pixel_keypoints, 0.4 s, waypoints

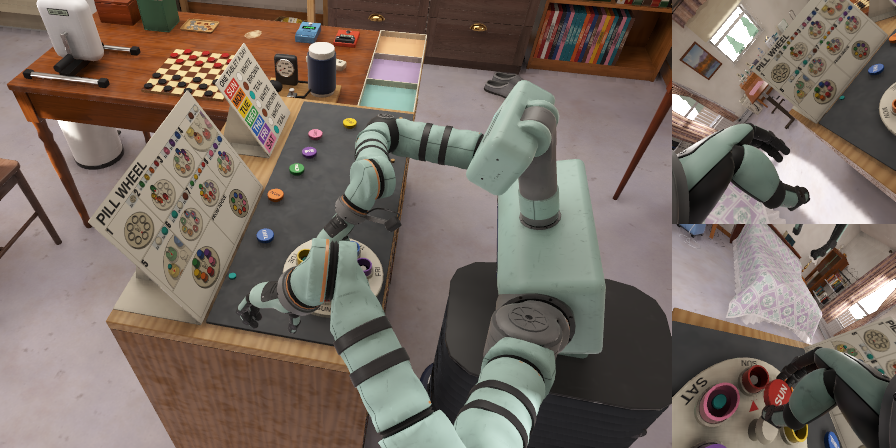R -11 82 1036, -1 69 72, -86 37 -36, 33, tips 13 17 105, 18 62 105, 4 63 105. L -95 151 790, 0 70 72, 96 21 -20, 45, tips 13 -11 105, 18 -69 106, 3 -68 105. Camera 881, 1 -70 -72

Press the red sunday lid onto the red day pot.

R492524486500578484483591488t501507498i499496499m500496499 L430571500458653499417636501t500501500i500500500m500500501
